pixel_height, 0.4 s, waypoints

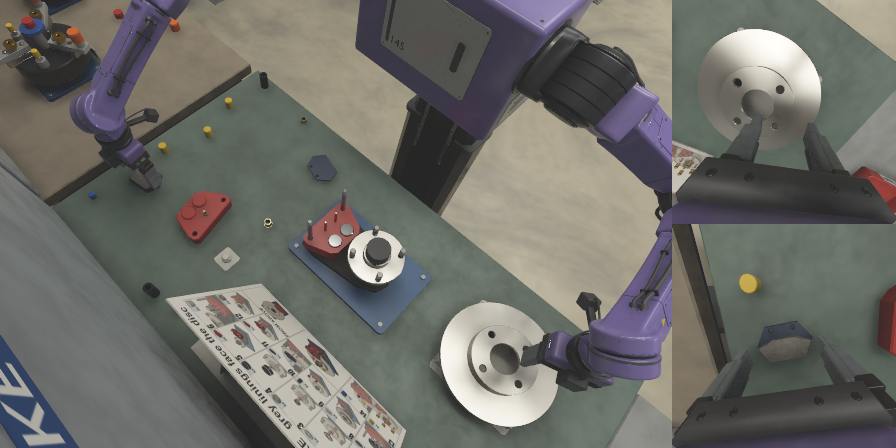R -431 850 544, 1 100 0, 82 0 -57, 93. L 412 757 92, 0 100 0, 90 0 -43, 58. Base. Camera 888, 4 90 44, 100 -5 0

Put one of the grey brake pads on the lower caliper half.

R144176011500500500500 L545366131 B500500500
